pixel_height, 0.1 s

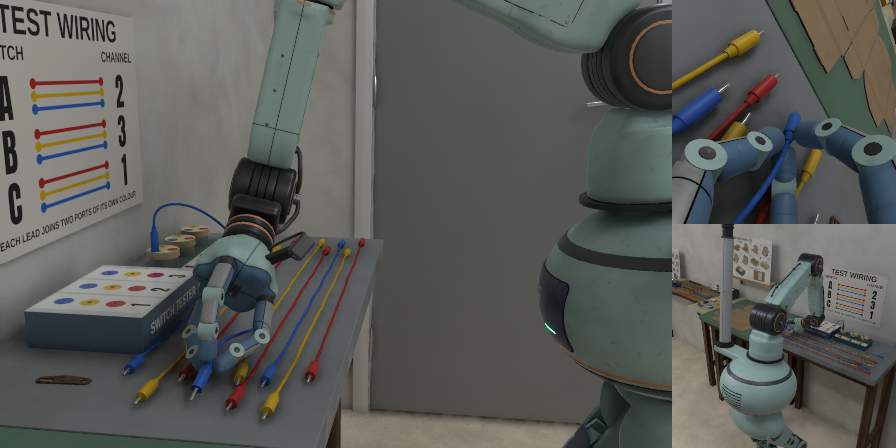R -122 280 644, -12 53 -84, -90 -42 -13, 7, tips 0 -9 147, 15 8 147, -7 4 146. Base. Camera 308, 0 22 98, 100 0 0

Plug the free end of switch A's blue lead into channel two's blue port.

R212356028500500500497t500500499i497498499m501499500 B500500500
